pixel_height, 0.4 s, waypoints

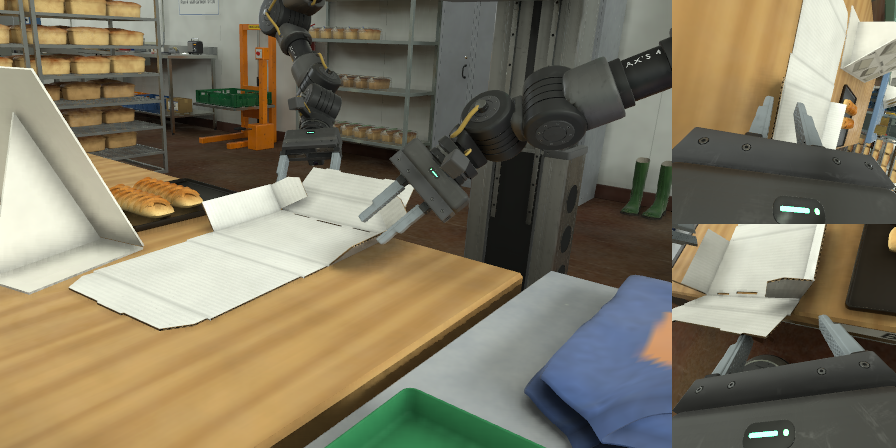R -51 263 1109, -10 63 -77, -97 12 22, 93. L 64 245 782, -73 68 -4, -62 -65 44, 30. Base. Camera 305, 1 30 95, 100 -3 0

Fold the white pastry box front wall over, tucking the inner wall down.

R305181042500500500500 L357240037 B500500500
